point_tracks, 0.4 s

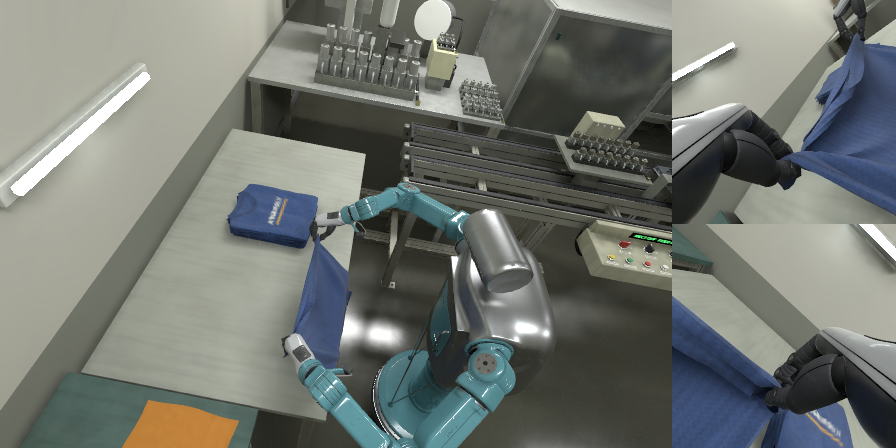R -71 49 1337, -40 65 65, -91 -32 -25, 0, tips 16 36 126, 22 51 126, 6 50 127. L -130 353 1047, -37 33 87, 48 87 -13, 0, tips 16 -40 125, 20 -52 125, 6 -48 126. Base. Camera 1219, 13 -67 -73
0: (328.5, 214.6, 1.260)
1: (318.0, 237.4, 1.340)
2: (312.8, 235.7, 1.335)
3: (0.016, 0.036, 0.126)
4: (0.022, 0.051, 0.126)
5: (0.006, 0.050, 0.127)
10: (301.4, 346.1, 0.943)
11: (290.6, 351.2, 1.046)
12: (287.3, 344.7, 1.048)
13: (0.016, -0.040, 0.125)
14: (0.020, -0.052, 0.125)
15: (0.006, -0.048, 0.126)
base: (0.000, 0.000, 0.000)

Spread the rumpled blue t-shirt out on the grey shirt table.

0: (314.6, 223.2, 1.296)
1: (304.3, 244.1, 1.378)
2: (299.3, 242.3, 1.372)
3: (0.018, 0.070, 0.110)
4: (0.019, 0.032, 0.116)
5: (0.005, 0.037, 0.120)
10: (283.9, 352.5, 0.981)
11: (274.0, 355.8, 1.084)
12: (270.8, 349.7, 1.085)
13: (0.019, -0.071, 0.110)
14: (0.019, -0.032, 0.117)
15: (0.005, -0.037, 0.119)
